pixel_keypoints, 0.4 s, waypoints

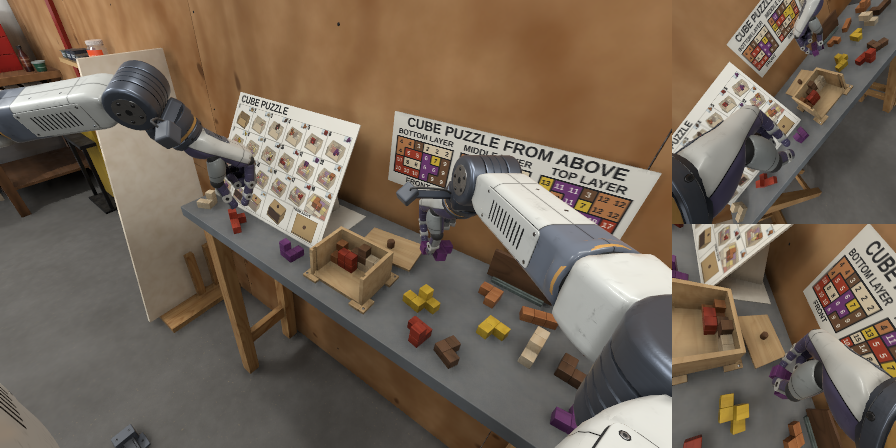R 180 37 659, 0 81 59, -10 -59 80, 7, tips 15 30 124, 16 60 126, 6 44 68, -10 41 60, -21 40 54. L -178 -44 613, 0 81 59, -87 29 -40, 0, tips 15 -37 125, 16 -57 126, 6 -43 74, -10 -40 66, -21 -39 60. Camera 516, 0 -81 -59

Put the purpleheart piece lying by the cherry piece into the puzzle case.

R555443469553529478547521466t501509498i501492498m500500498r500500499l500501499 L390369501t500500500i500500500m500500500r500500501l500500500
